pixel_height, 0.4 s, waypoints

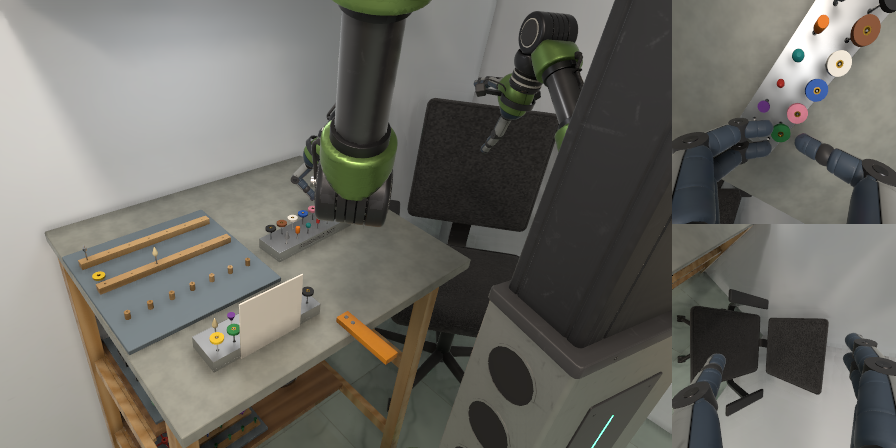R 360 369 1025, -16 65 74, -7 -76 65, 126, tips 0 -75 146, 12 74 147, -12 74 147. L 15 568 938, 0 100 0, -97 0 23, 21, tips 0 19 129, 12 -19 131, -12 -19 131. Base. Camera 629, 5 55 83, 100 -9 0

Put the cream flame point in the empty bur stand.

R484114260500500500500t500500500i500500500m500500500 L254212077500505501499t500500500i500500500m500500500 B500500500
